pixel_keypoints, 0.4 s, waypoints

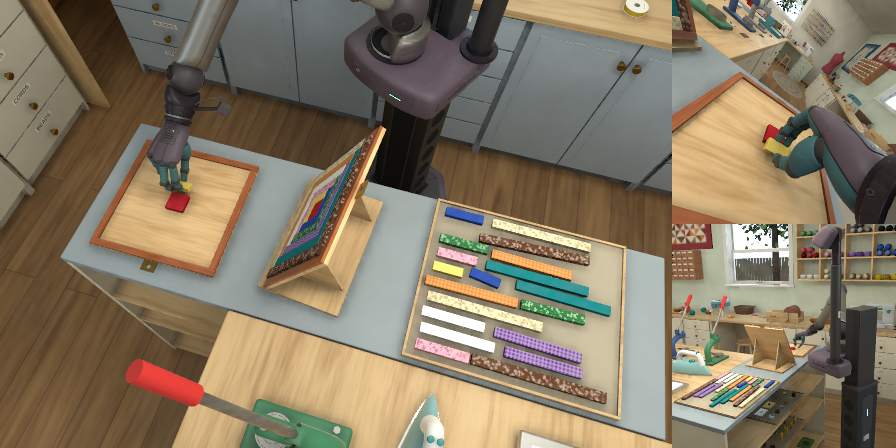R -361 -97 1138, -8 69 72, -29 68 -68, 16, tips 15 30 124, 23 61 126, 6 61 125, -10 43 56, -22 41 51. Base. Camera 1894, 1 -45 -89

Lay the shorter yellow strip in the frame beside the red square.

R337380507347437502343445511t501511497i499495499m501496498r500500500l501499501 B500500500
